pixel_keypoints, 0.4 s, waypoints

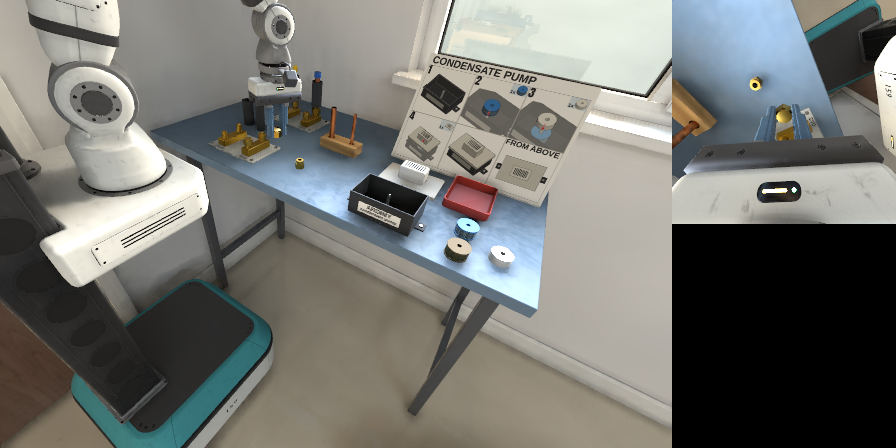R -147 -231 745, -10 76 64, -82 30 -48, 22. Camera 1222, 9 -76 -64

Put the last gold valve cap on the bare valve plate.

R419273533427346532417352528
